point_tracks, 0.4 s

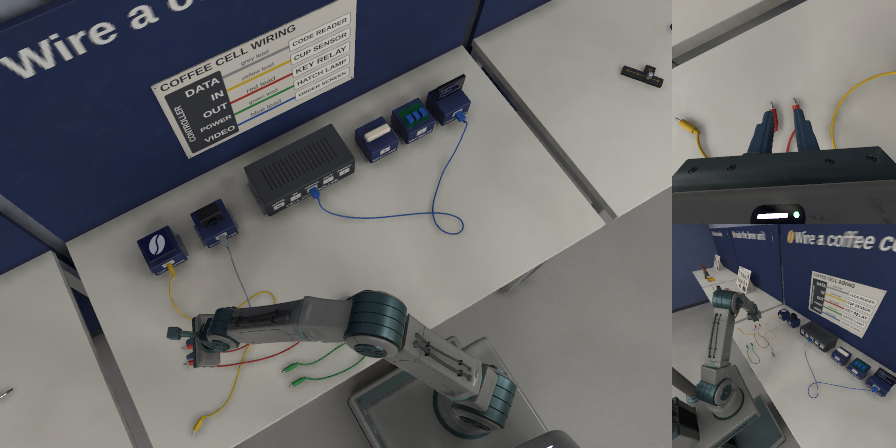R -339 294 1351, -52 36 78, -12 -93 35, 23. Base. Camera 1441, -1 -36 -93
0: (208.7, 337.7, 1.257)
1: (191.2, 357.4, 1.343)
2: (190.6, 338.9, 1.358)
base: (0.000, 0.000, 0.000)

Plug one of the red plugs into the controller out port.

0: (212.1, 342.9, 1.265)
1: (195.5, 364.4, 1.348)
2: (193.6, 346.1, 1.364)
